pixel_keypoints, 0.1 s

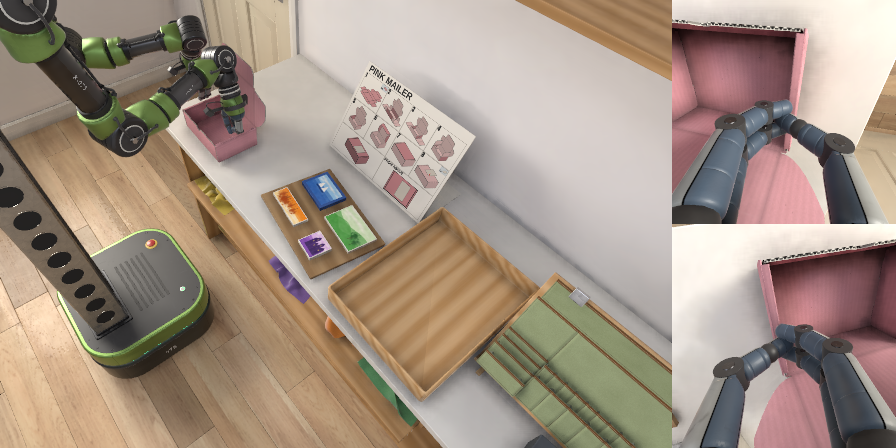R -318 -295 1444, -17 44 88, -55 -78 29, 0, tips 0 1 141, 12 0 144, -12 0 144. L -442 -428 1541, 9 72 69, -60 -51 61, 0, tips 0 -1 142, 12 -1 144, -12 -1 144. Base. Camera 1089, 4 -60 -80

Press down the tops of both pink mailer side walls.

R397319500399361500396354500t500520487i500482490m500482490 L356255500t500481487i500517490m500517490 B500500500
